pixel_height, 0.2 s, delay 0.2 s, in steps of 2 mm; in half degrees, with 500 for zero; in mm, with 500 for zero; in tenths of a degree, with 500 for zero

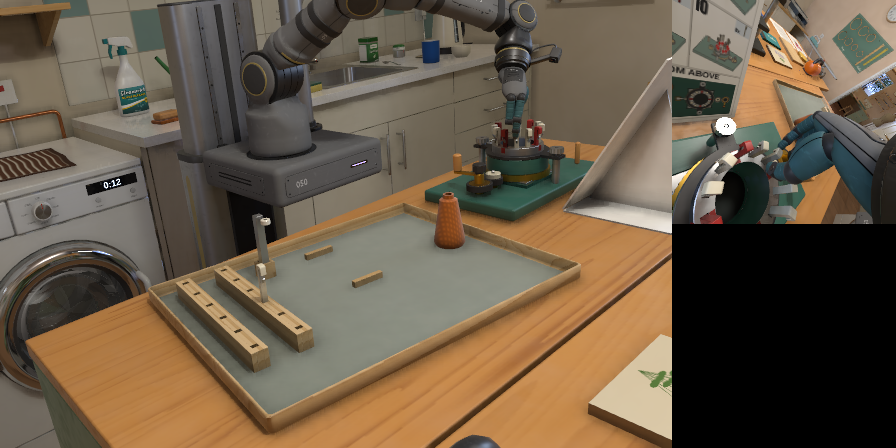R 309 277 1114, -2 100 -2, -33 -2 -94, 12, tips 13 22 104, 13 57 105, 6 37 61. Base. Camera 1264, -3 36 93, 100 9 0

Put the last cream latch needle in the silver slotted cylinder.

R510119505500498500499t500499500i500501500m500500500
